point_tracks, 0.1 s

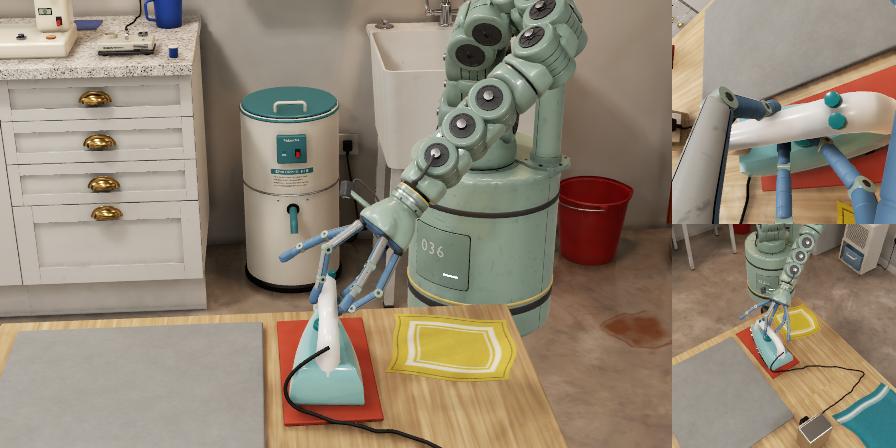R -19 123 1754, -64 76 -6, 66 59 46, 17, tips 0 -15 194, 126 -41 175, 8 11 192, -9 12 193, -126 -41 175. Camera 972, -1 -91 -42
0: (371.9, 243.2, 1.762)
1: (314.8, 294.9, 1.746)
2: (330.7, 308.3, 1.763)
3: (0.000, -0.015, 0.194)
4: (0.126, -0.041, 0.175)
5: (0.008, 0.011, 0.192)
6: (-0.009, 0.012, 0.193)
7: (-0.126, -0.041, 0.175)

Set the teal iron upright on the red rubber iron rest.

0: (373.0, 243.0, 1.762)
1: (319.2, 297.7, 1.750)
2: (328.8, 305.7, 1.760)
3: (0.000, -0.002, 0.190)
5: (0.009, 0.006, 0.191)
6: (-0.011, 0.008, 0.192)
